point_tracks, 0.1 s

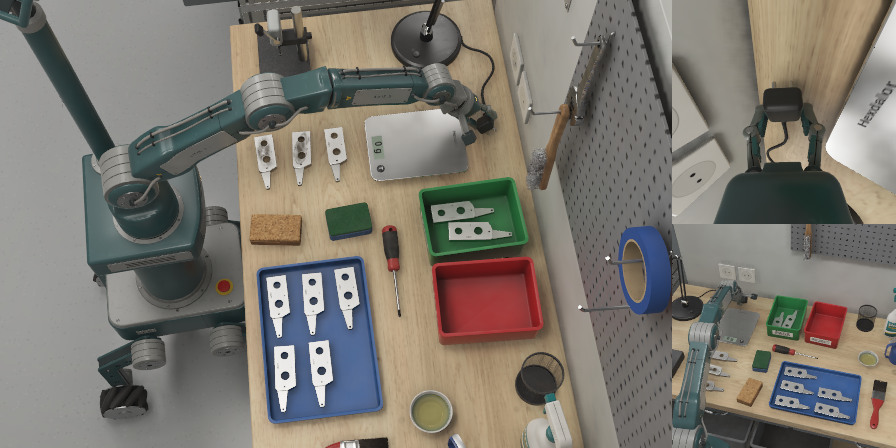R 334 -235 2049, 62 28 73, -77 41 49, 35. Base. Camera 1814, -5 -42 -91
0: (455.2, 98.4, 1.961)
1: (493.4, 112.9, 2.035)
2: (472.7, 124.5, 2.062)
base: (0.000, 0.000, 0.000)

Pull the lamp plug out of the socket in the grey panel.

0: (454.9, 100.6, 1.967)
1: (496.3, 112.8, 2.037)
2: (469.3, 127.8, 2.072)
